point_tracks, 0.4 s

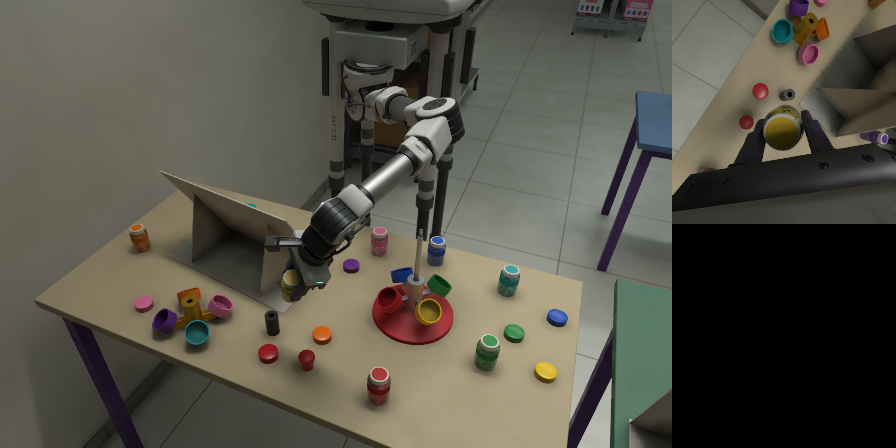R -91 125 1044, -39 58 72, -32 -81 49, 47. Base. Camera 926, -2 -81 -59
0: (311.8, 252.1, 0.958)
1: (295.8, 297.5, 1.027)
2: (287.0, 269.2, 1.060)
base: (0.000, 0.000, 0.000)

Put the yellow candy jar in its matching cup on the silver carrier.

0: (375.5, 259.4, 0.958)
1: (354.5, 299.3, 1.036)
2: (343.1, 275.0, 1.058)
